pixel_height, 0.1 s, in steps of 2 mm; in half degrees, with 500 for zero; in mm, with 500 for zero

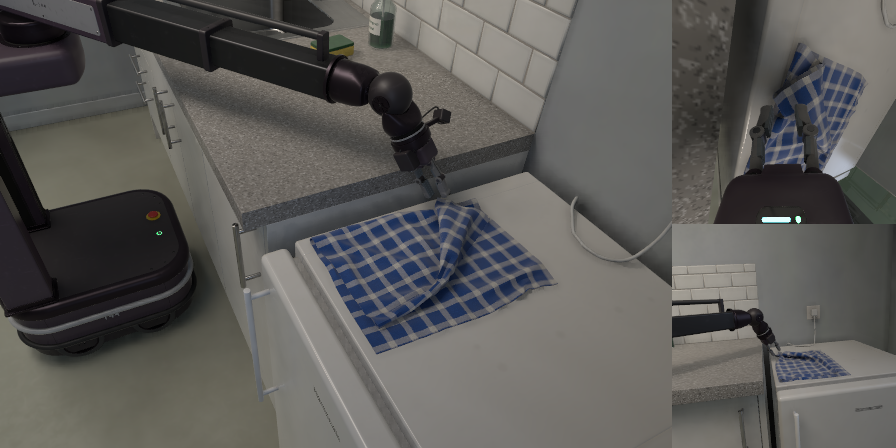R 195 579 747, 49 85 -21, 64 -51 -58, 24. Camera 1473, 2 66 75, 100 -3 0

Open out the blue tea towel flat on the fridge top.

R442183456514505476500
